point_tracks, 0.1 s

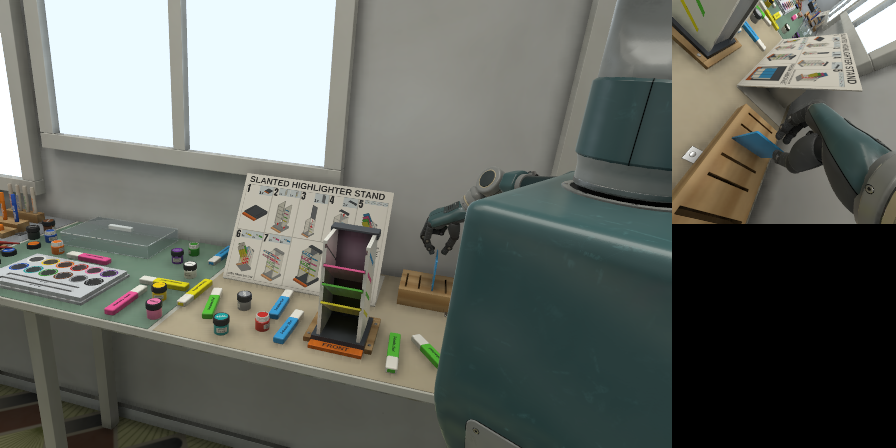R 264 64 1130, -2 83 55, -97 -16 20, 16, tips 15 31 125, 24 62 125, 6 62 126, -10 40 66, -22 40 59. Base. Camera 542, 8 -95 -32
0: (444.7, 208.4, 1.063)
1: (444.3, 249.1, 1.126)
2: (430.2, 246.8, 1.133)
3: (0.015, 0.031, 0.125)
4: (0.024, 0.062, 0.125)
5: (0.006, 0.062, 0.126)
6: (-0.010, 0.040, 0.066)
7: (-0.022, 0.040, 0.059)
base: (0.000, 0.000, 0.000)

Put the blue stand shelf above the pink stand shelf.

0: (443.7, 215.2, 1.069)
1: (443.4, 255.4, 1.131)
2: (429.3, 253.0, 1.139)
5: (0.006, 0.063, 0.125)
7: (-0.021, 0.040, 0.060)
